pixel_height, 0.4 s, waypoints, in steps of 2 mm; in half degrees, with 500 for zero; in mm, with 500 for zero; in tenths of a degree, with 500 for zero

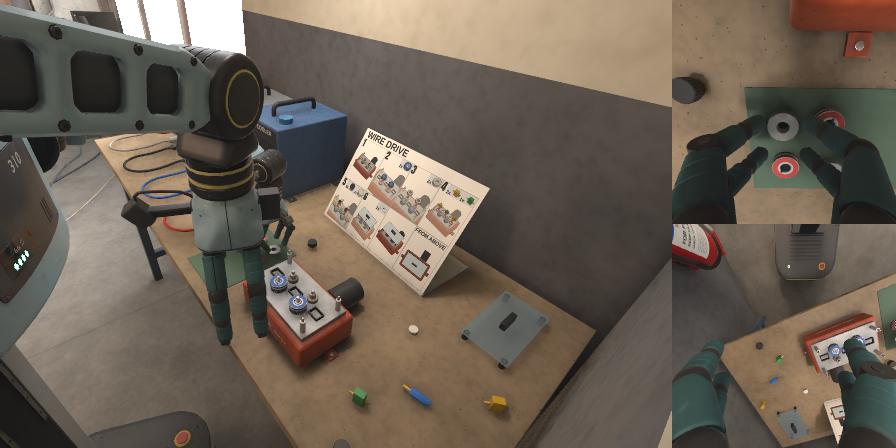R -99 305 292, 0 100 0, -30 0 96, 112, tips 19 -66 131, 19 66 131, -19 66 131, -19 -66 131. L -137 593 729, 0 100 0, -77 0 -64, 34, tips 19 25 131, 19 -25 131, -19 -24 131, -19 24 131. Base. Camera 1456, 3 58 81, 100 -6 0

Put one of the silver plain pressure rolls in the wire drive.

R237283575 L272241431500500500499i500500500m500500500r500500500 B500500500
